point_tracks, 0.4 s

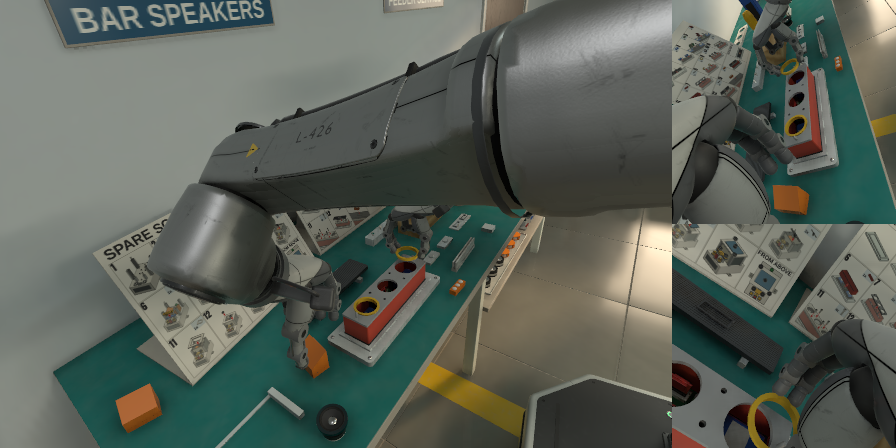R 161 58 798, 10 86 50, -77 -25 58, 47, tips 13 19 134, 25 82 135, 7 82 136, -11 44 67. L -26 143 463, 11 86 49, -30 50 -81, 66, tips 12 -10 134, 26 -92 135, 7 -92 135, -11 -44 71. Base. Camera 565, -11 -87 -49
0: (406.7, 201.3, 0.739)
1: (420.0, 253.4, 0.779)
2: (393.6, 244.7, 0.818)
3: (0.013, 0.019, 0.134)
4: (0.025, 0.082, 0.135)
5: (0.007, 0.082, 0.136)
6: (-0.011, 0.044, 0.067)
10: (300.6, 257.0, 0.404)
11: (302.9, 359.0, 0.428)
12: (326.0, 309.2, 0.498)
13: (0.012, -0.010, 0.134)
14: (0.026, -0.092, 0.135)
15: (0.007, -0.092, 0.135)
16: (-0.011, -0.044, 0.071)
base: (0.000, 0.000, 0.000)

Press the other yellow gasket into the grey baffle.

0: (405.1, 211.3, 0.741)
1: (415.2, 261.8, 0.786)
2: (394.5, 254.6, 0.816)
3: (0.014, 0.024, 0.134)
4: (0.026, 0.080, 0.136)
5: (0.007, 0.079, 0.135)
10: (300.8, 257.1, 0.404)
11: (303.1, 359.1, 0.428)
12: (326.2, 309.2, 0.498)
